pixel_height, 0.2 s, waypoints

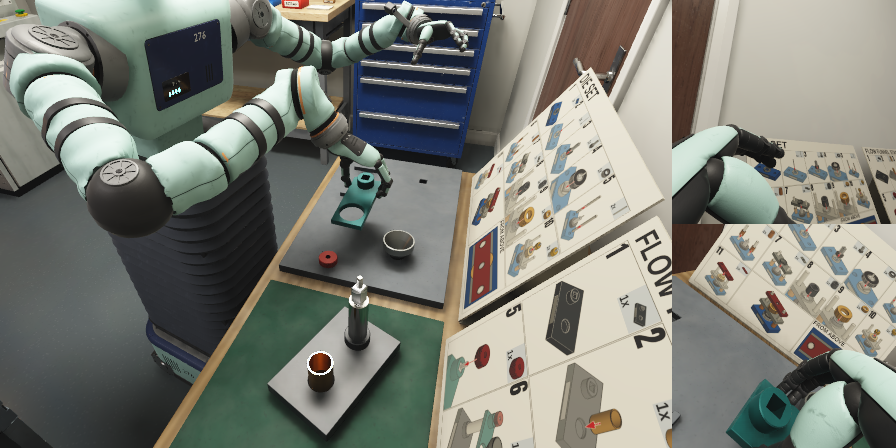R 48 395 590, 7 99 16, 93 0 -38, 49, tips 13 8 105, 18 69 105, 4 69 105. L 209 241 857, -20 39 -90, -83 42 37, 81, tips 13 10 103, 18 -89 104, 3 -89 105. Camera 492, -1 63 77, 100 1 0

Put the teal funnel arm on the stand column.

R363181132499506502485t501520497i500488498m500492498 L436051251
